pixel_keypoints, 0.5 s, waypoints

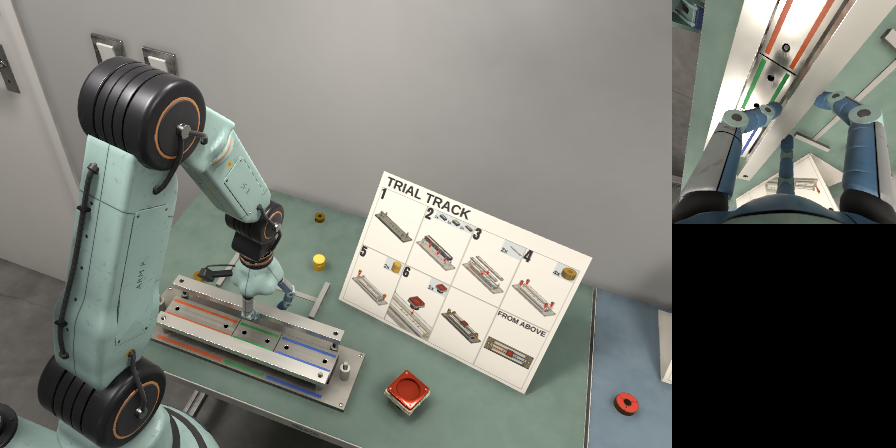R -151 167 1116, -7 72 69, 34 -63 69, 50, tips 0 -11 147, 36 25 147, -36 26 147. Base. Camera 1011, 6 -70 -71

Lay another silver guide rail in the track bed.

R421568504416644508428613499t500512494i499493500m500493500
